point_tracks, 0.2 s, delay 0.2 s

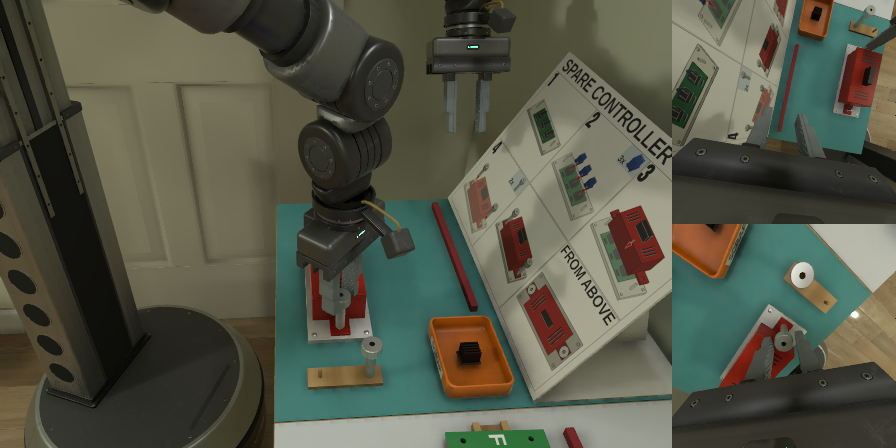R 5 87 689, -2 80 60, -59 48 -65, 31. L 191 -146 818, 2 98 19, -100 3 -7, 33. Base. Camera 1354, 2 -80 -60
0: (342.0, 215.0, 0.617)
1: (351.0, 282.1, 0.705)
2: (327.2, 305.1, 0.672)
10: (466.9, 38.2, 0.795)
11: (447.0, 123.8, 0.816)
12: (482.4, 123.1, 0.820)
base: (0.000, 0.000, 0.000)

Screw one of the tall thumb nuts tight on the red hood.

0: (342.2, 215.1, 0.616)
1: (334.1, 280.1, 0.707)
2: (345.8, 307.8, 0.669)
10: (466.8, 38.4, 0.795)
11: (446.8, 124.0, 0.816)
12: (482.2, 123.2, 0.820)
